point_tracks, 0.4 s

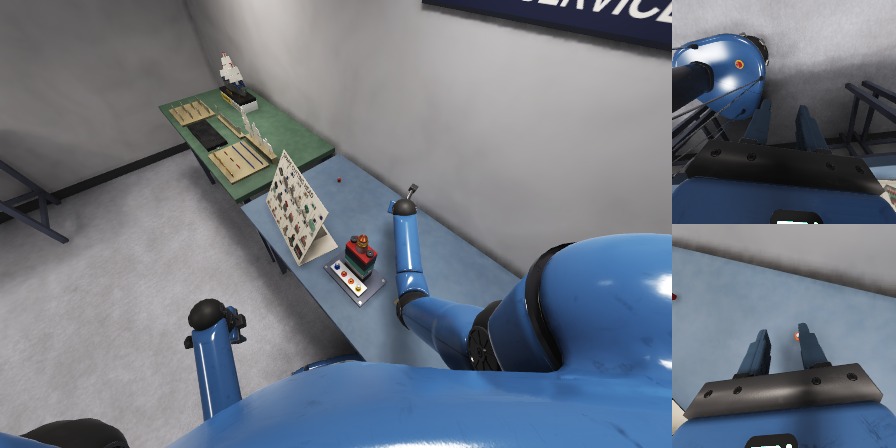R 272 -62 959, 21 -6 98, 94 29 -18, 41. L -312 353 727, 1 59 81, -37 -75 55, 36. Base. Camera 1646, 0 -60 -80
0: (400.7, 208.7, 0.841)
1: (391.5, 206.7, 0.964)
2: (405.5, 210.5, 0.953)
10: (223.8, 323.3, 0.631)
11: (237.9, 323.1, 0.743)
12: (240.1, 340.8, 0.712)
base: (0.000, 0.000, 0.000)

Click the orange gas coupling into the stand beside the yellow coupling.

0: (402.1, 216.8, 0.901)
1: (393.7, 212.9, 1.023)
2: (407.1, 216.3, 1.012)
10: (223.8, 323.2, 0.631)
11: (237.8, 323.1, 0.743)
12: (240.1, 340.7, 0.712)
